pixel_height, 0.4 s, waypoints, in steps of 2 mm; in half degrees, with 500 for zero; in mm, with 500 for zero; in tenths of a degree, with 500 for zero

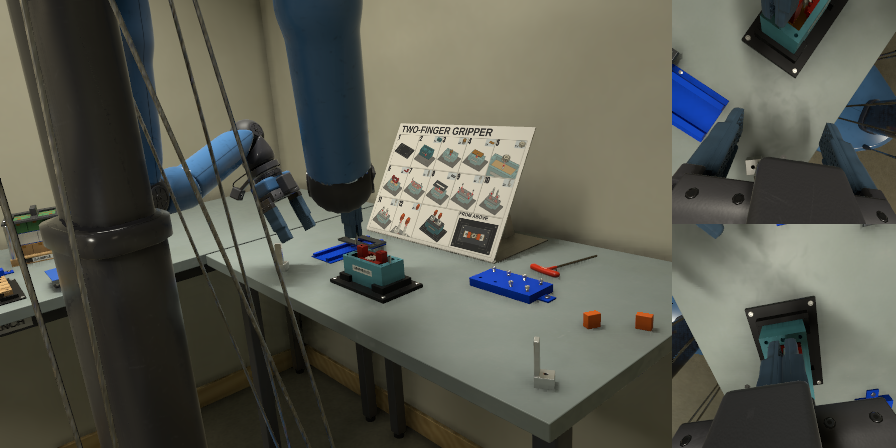R 1 334 1131, 0 100 0, 80 0 60, 4. L -118 330 1170, 39 90 -21, -49 0 -87, 80. Base. Camera 1238, -3 27 96, 99 10 0

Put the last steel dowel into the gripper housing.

R350235446500500500496 L296228454 B500500500
